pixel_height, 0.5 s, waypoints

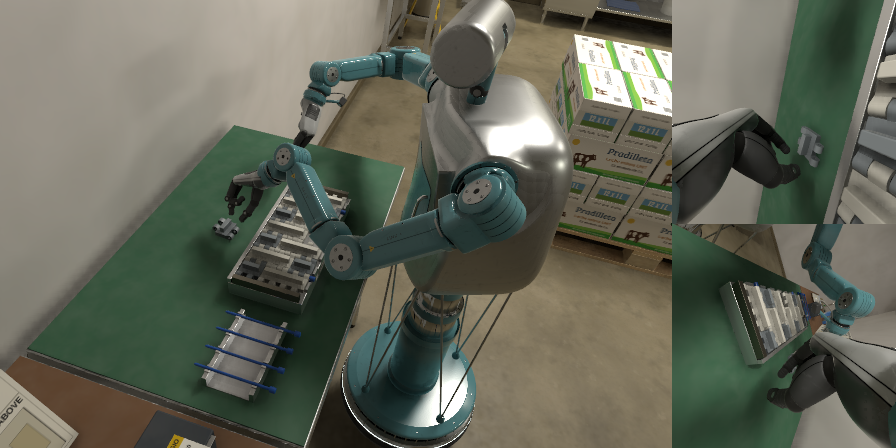R -49 787 1172, -42 91 1, -2 0 -100, 11, tips 16 29 124, 15 65 126, 6 44 74. L -180 835 932, -30 87 -39, 80 1 -60, 10, tips 15 -29 124, 15 -65 125, 6 -44 74. Base. Camera 911, 6 67 74, 100 -8 0

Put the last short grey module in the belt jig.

R295148124500500500501t499500500i499500499m500500499 L225213056499471499501t500500500i500500500m500500500 B500500500
